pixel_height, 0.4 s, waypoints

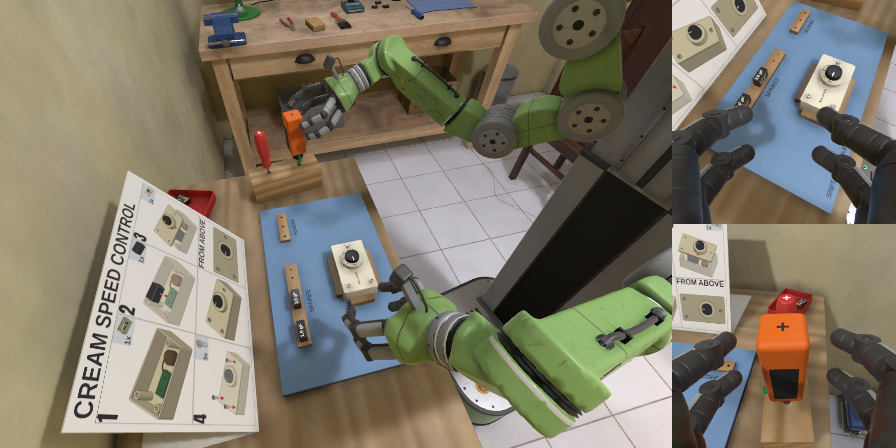R -92 448 712, -84 43 -34, -39 -1 92, 74, tips 18 -45 146, 18 45 147, -18 45 147, -18 -45 147. L 51 467 220, -44 71 55, 78 0 63, 50, tips 18 33 146, 18 -33 146, -18 -33 146, -18 33 146. Base. Camera 655, -1 77 64, 100 2 0

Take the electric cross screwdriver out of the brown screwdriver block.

R295123198500499500501t500500500i500500500m500500500r500499500 L374309188500500500501t500500500i500500500m500500500r500500500 B500500500
